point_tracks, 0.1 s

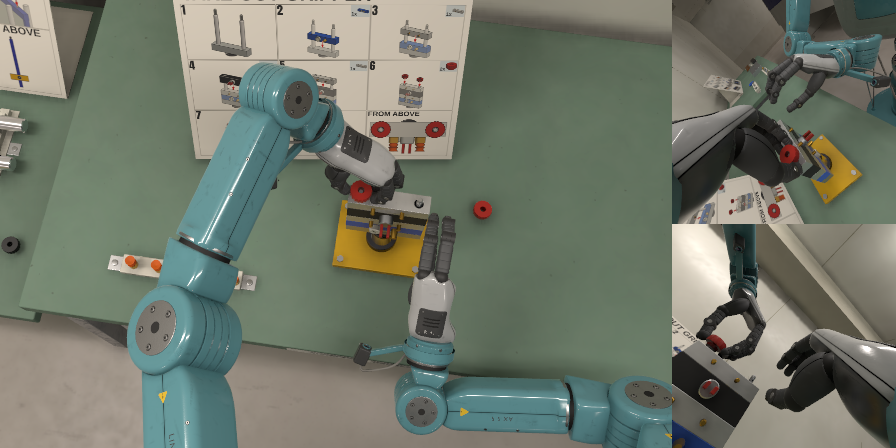R 130 12 982, 16 -87 47, 3 -47 -88, 33, tips 15 23 124, 21 71 125, 4 71 125. L 34 -45 1002, -1 32 95, -98 -19 6, 25, tips 17 -25 124, 22 -67 126, 4 -64 125. Base. Camera 1960, 1 -32 -95
0: (424.5, 317.1, 0.926)
1: (431.1, 241.5, 1.006)
2: (437.2, 222.6, 0.959)
3: (0.015, 0.023, 0.124)
4: (0.021, 0.071, 0.125)
5: (0.004, 0.071, 0.125)
10: (364.8, 152.2, 0.889)
11: (344.1, 185.9, 1.004)
12: (377.5, 192.4, 1.001)
13: (0.017, -0.025, 0.124)
14: (0.022, -0.067, 0.126)
15: (0.004, -0.064, 0.125)
base: (0.000, 0.000, 0.000)

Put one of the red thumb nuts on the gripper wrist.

0: (424.1, 317.2, 0.925)
1: (430.7, 241.6, 1.006)
2: (436.8, 222.8, 0.959)
3: (0.015, 0.022, 0.124)
10: (364.7, 152.7, 0.888)
11: (341.6, 190.5, 1.001)
12: (378.9, 188.6, 1.003)
13: (0.016, -0.021, 0.124)
14: (0.022, -0.069, 0.126)
15: (0.004, -0.066, 0.125)
